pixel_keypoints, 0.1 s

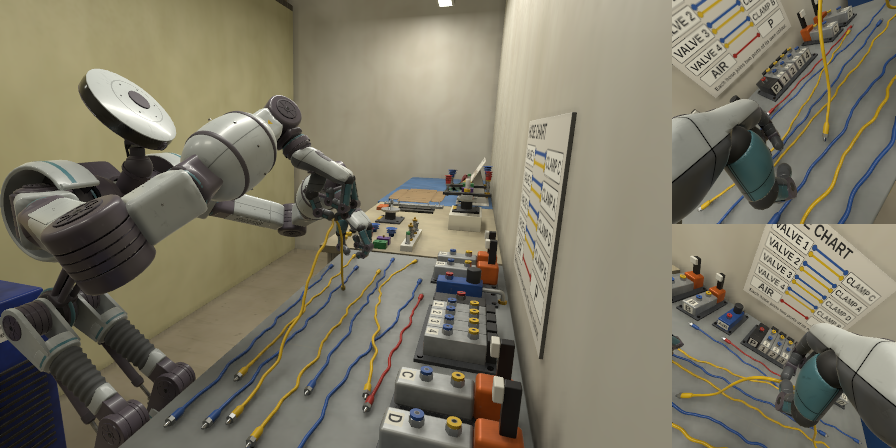R -4 -7 931, 3 98 21, 95 4 -31, 0, tips 24 47 134, 28 66 136, 9 56 78. L 52 95 1209, -2 98 22, -72 -17 67, 13, tips 24 -35 133, 26 -81 135, 8 -54 92. Base. Camera 433, 1 -97 -22

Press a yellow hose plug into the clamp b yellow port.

R496411499493491499501491499t501509496i501491495m500500500 L518487499t500500500i500500500m500500500 B500500500
